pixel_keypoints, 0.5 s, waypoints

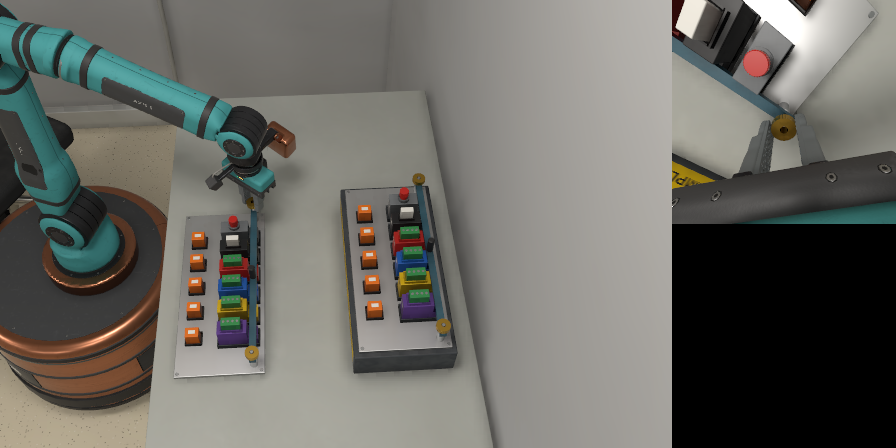R -187 -50 1603, 0 59 81, -80 -48 35, 27. Camera 1338, 0 -59 -81

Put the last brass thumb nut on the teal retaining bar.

R411417505420472507414466501
